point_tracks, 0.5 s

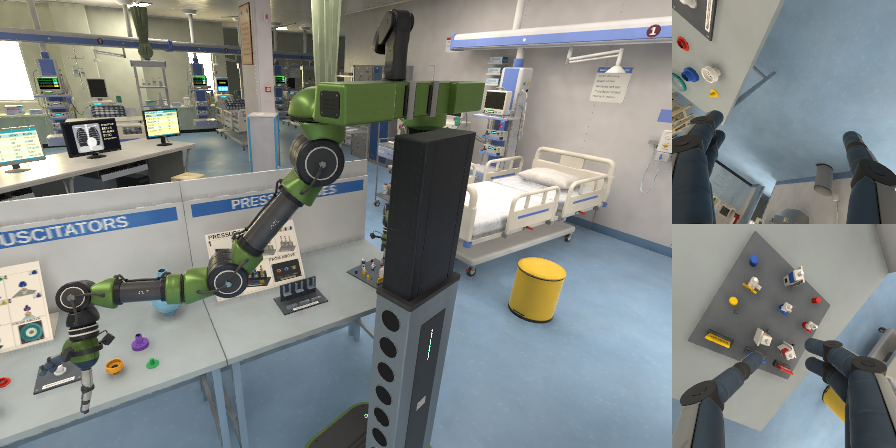R 236 146 1762, -4 68 73, 15 -72 68, 46, tips 0 -32 146, 12 31 147, -12 31 147. L -660 400 888, -47 86 19, 82 50 -28, 126, tips 0 75 145, 12 -73 147, -12 -73 147. Base. Camera 1717, 2 -92 -39
0: (387.2, 237.1, 1.674)
1: (383.2, 258.4, 1.740)
2: (383.9, 247.9, 1.785)
3: (0.000, -0.032, 0.146)
4: (0.012, 0.031, 0.147)
5: (-0.012, 0.031, 0.147)
10: (81.9, 347.2, 0.865)
11: (84.1, 405.6, 0.868)
12: (47.7, 368.0, 0.909)
13: (0.000, 0.075, 0.145)
14: (0.012, -0.073, 0.147)
15: (-0.012, -0.073, 0.147)
base: (0.000, 0.000, 0.000)

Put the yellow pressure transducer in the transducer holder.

0: (386.5, 237.0, 1.701)
1: (378.9, 256.6, 1.768)
2: (387.9, 254.4, 1.783)
3: (0.000, -0.025, 0.146)
4: (0.012, 0.024, 0.147)
5: (-0.012, 0.024, 0.147)
10: (81.8, 347.3, 0.865)
11: (83.9, 405.7, 0.868)
12: (47.6, 368.1, 0.909)
